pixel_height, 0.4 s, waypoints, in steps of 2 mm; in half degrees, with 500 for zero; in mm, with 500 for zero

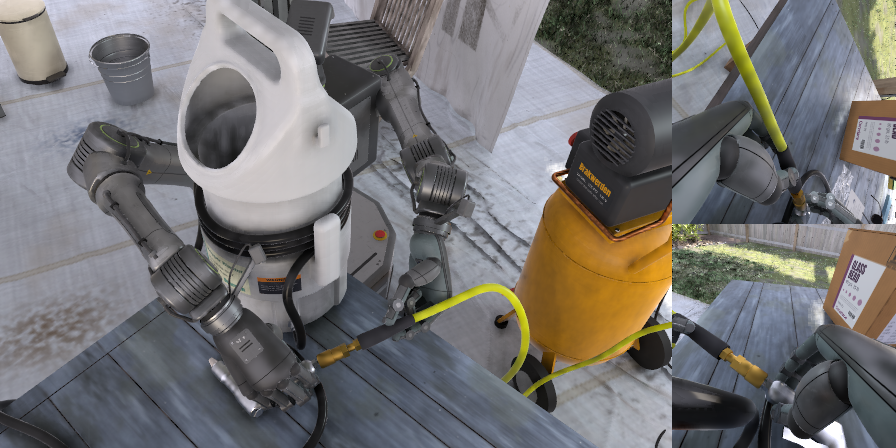R -52 824 464, 40 89 22, 51 -1 -86, 23, tips 13 31 147, 24 73 150, 5 71 149, -15 69 145, -32 69 130. L 93 782 528, -71 16 -69, -52 -77 37, 2, tips 21 -44 146, 19 -75 150, 8 -53 75, -12 -51 66, -26 -49 61. Camera 1667, 0 72 69, 100 0 0

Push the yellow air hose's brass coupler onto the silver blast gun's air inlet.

R306369422500500499485t511542483i500476491m501490496r501494498l500500500 L384321446500502500498t502463482i508545477m500500500r500500500l501500500
